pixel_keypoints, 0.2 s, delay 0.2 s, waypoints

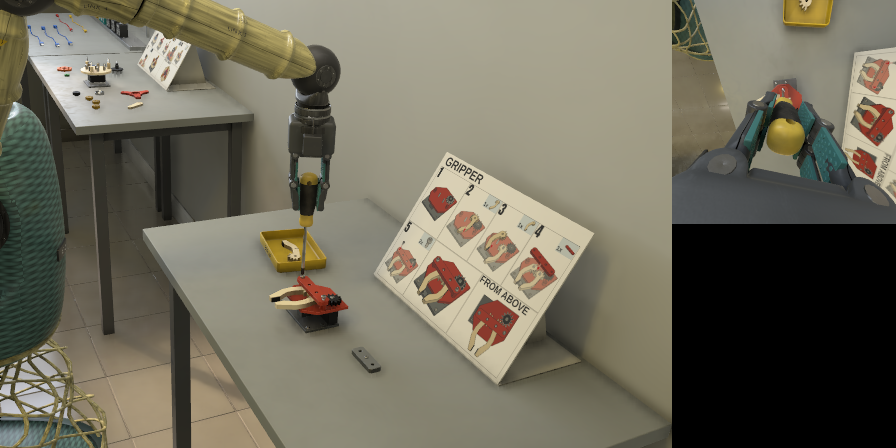R -51 -50 1400, -7 91 41, 99 3 10, 31. Base. Camera 769, 7 -91 -41

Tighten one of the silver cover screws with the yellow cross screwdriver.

R475361501466457498475453503 B500500500
